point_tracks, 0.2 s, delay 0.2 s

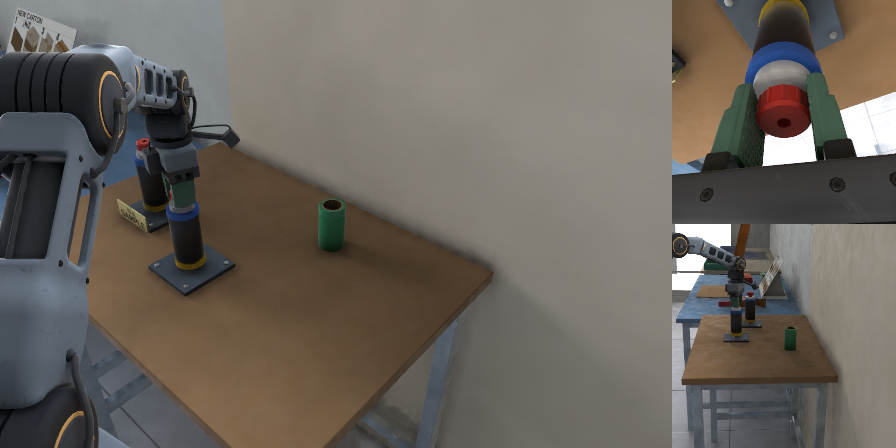R -278 -55 931, -3 82 57, 53 49 -69, 33. Base. Camera 662, 3 -82 -57
0: (169.1, 130.4, 0.863)
1: (174.8, 185.9, 0.949)
2: (184.3, 199.2, 0.913)
base: (0.000, 0.000, 0.000)

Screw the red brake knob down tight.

0: (169.6, 130.6, 0.863)
1: (183.5, 190.1, 0.938)
2: (176.3, 195.4, 0.923)
